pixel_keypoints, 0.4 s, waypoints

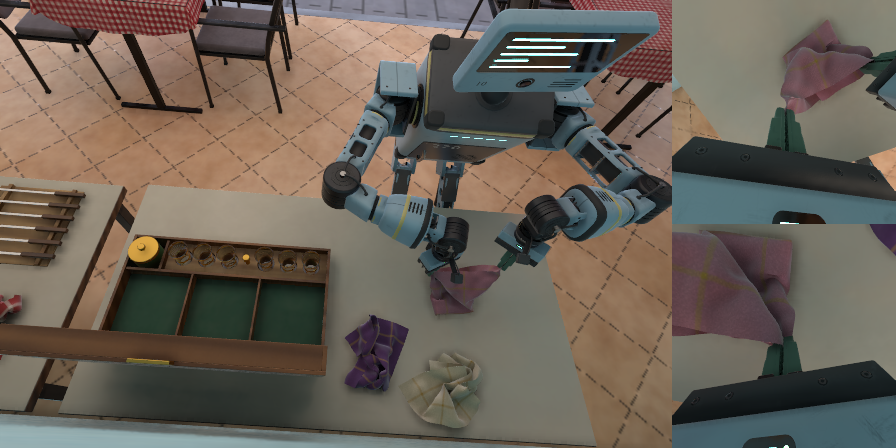R 283 140 1050, -4 54 84, -90 35 -27, 2. L 458 111 963, -10 63 77, -73 -57 37, 2. Base. Camera 1022, 6 -50 -86

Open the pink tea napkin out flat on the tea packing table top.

R619520382605562381603567379 L714516422688562420692567419 B500500500
